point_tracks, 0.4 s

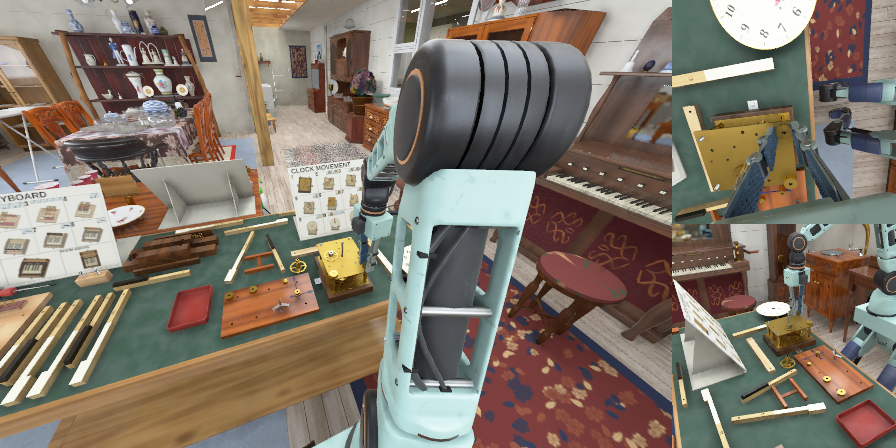R 92 113 672, -1 82 58, 45 52 -73, 25. Base. Camera 603, 0 -81 -58
0: (369.5, 228.5, 0.602)
1: (361.5, 256.0, 0.688)
2: (369.7, 265.6, 0.655)
base: (0.000, 0.000, 0.000)

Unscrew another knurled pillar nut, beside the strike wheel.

0: (369.3, 228.5, 0.602)
1: (362.4, 259.6, 0.675)
2: (368.7, 261.8, 0.668)
